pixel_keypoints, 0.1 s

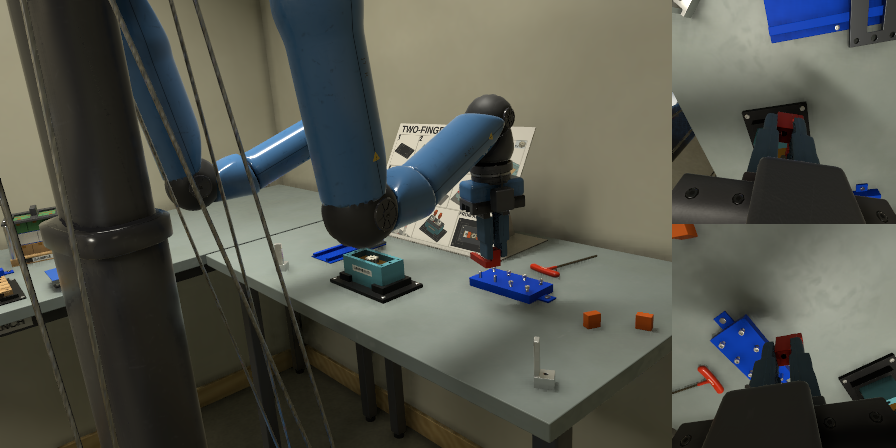R 269 44 977, 11 96 27, -97 16 -19, 15. L 25 4 1222, 11 96 27, 95 -18 24, 15. Base. Camera 1238, -10 -96 -27

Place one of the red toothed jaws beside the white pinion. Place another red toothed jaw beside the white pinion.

R647434502657535501641539502 L508421484520501485508506483 B500500500
